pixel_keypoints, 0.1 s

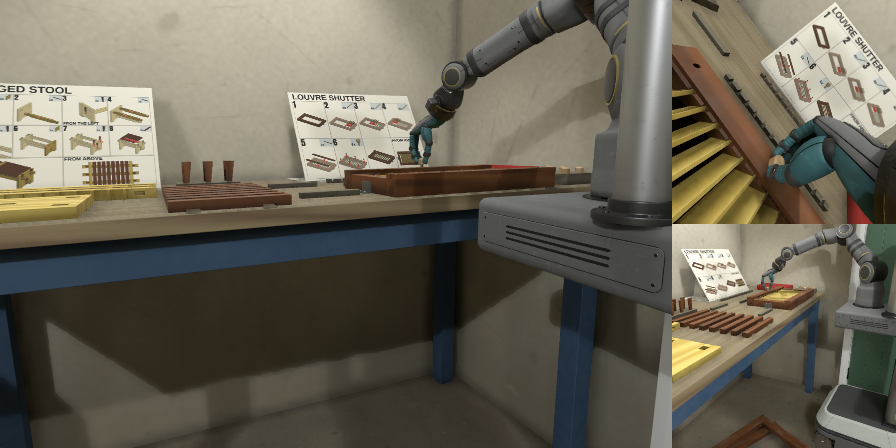R 213 -162 1108, 1 98 18, -54 -15 83, 11, tips 13 26 105, 18 50 105, 3 49 105. Base. Camera 893, -2 -99 -17

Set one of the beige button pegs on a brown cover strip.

R584331500586404504580404496t500508498i500496499m500496498 B500500500
